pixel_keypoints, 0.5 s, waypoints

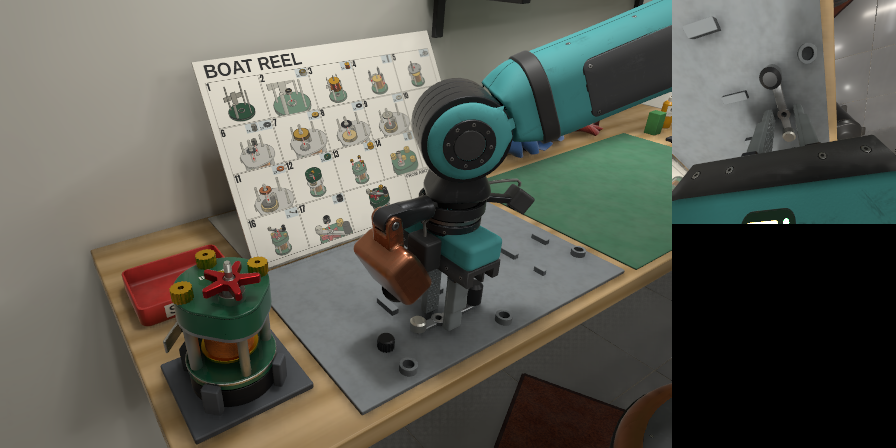R 125 102 611, 2 87 49, 52 41 -75, 28. Camera 409, -2 -87 -49

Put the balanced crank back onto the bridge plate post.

R612498504594619494612640514
